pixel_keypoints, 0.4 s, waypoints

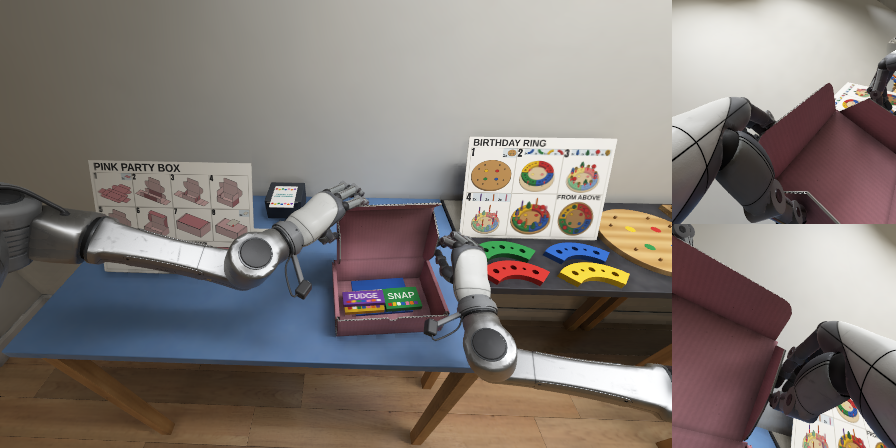R 235 57 640, -9 -22 97, 17 -96 -20, 5, tips 17 40 134, 25 61 136, 7 61 136, -11 61 132. L 26 -10 606, 44 5 90, -55 81 22, 79, tips 11 -3 134, 25 -98 136, 7 -99 135, -11 -97 132. Base. Head 0 41. Camera 1425, 0 -75 -66

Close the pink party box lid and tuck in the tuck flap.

R632567499601547500604526498t500500500i500501500m500499500r500500500 L486491489500522490524471494t500494501i500503500m500503500r500504500
